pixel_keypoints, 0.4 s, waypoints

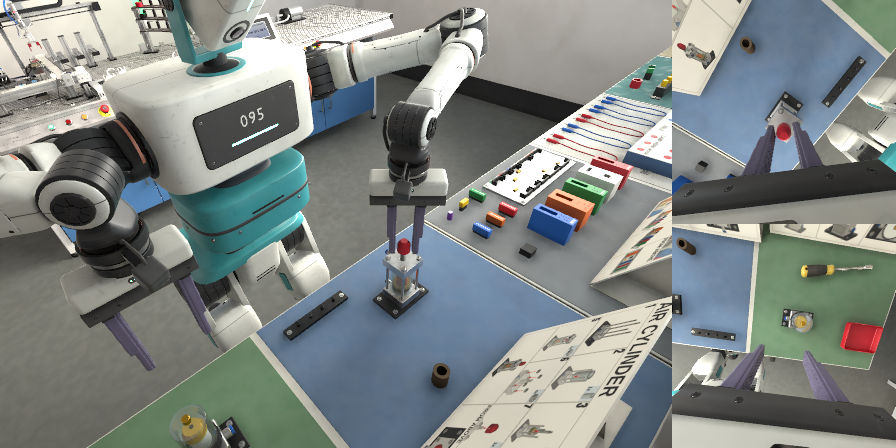R -224 163 530, 7 76 65, -76 46 -46, 71. L 134 43 748, 7 75 65, -99 -1 12, 33. Base. Camera 684, -7 -76 -65

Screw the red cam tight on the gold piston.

R306588500370644500308703500 L569459503556541482575523522 B500500500
